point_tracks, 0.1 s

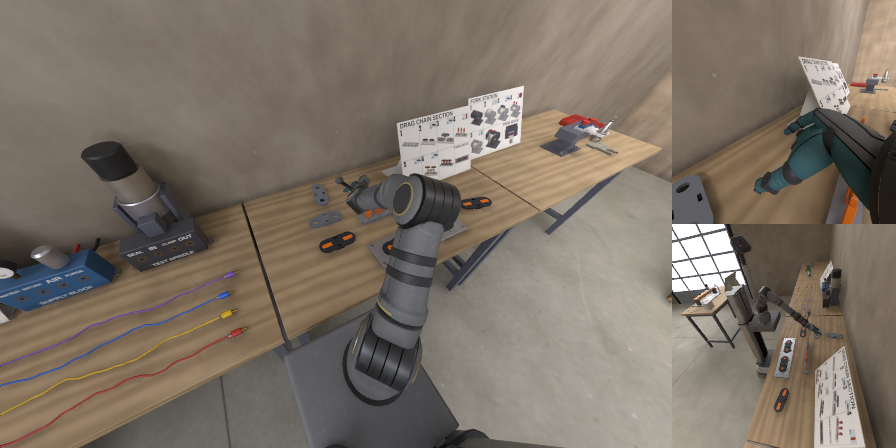R 67 -155 876, -40 -6 91, 74 -61 28, 48, tips 13 -2 105, 13 81 105, 5 37 63. Base. Head -26 49. Camera 685, 0 -66 -75
0: (368.6, 179.8, 0.766)
1: (345.8, 188.2, 0.866)
2: (358.4, 178.4, 0.886)
3: (0.013, -0.002, 0.105)
4: (0.013, 0.081, 0.105)
5: (0.005, 0.037, 0.063)
base: (0.000, 0.000, 0.000)
head: (-0.450, 0.849)

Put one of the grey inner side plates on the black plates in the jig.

0: (351.4, 183.3, 0.795)
1: (331.3, 188.1, 0.896)
2: (345.7, 181.2, 0.915)
3: (0.013, -0.003, 0.105)
5: (0.005, 0.037, 0.062)
head: (-0.448, 0.849)
